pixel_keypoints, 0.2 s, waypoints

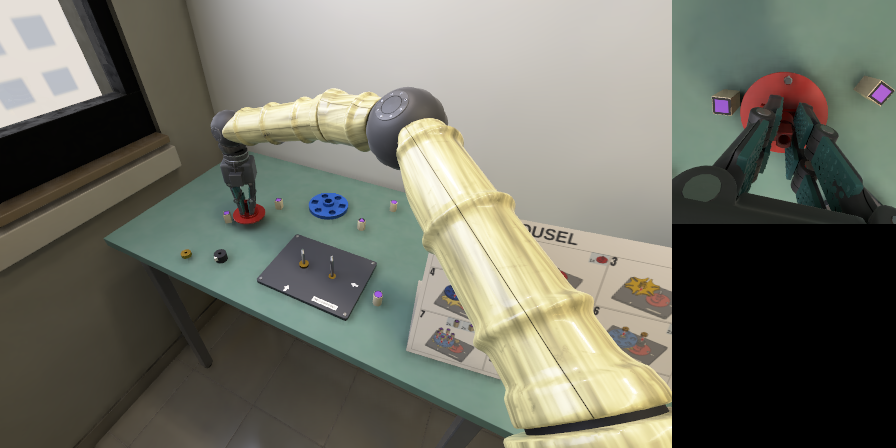R -257 -56 919, 0 76 65, 100 -3 4, 15. Base. Head -3 41. Camera 612, 0 -76 -65

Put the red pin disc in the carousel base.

R403405473407460477416461474 B500500500
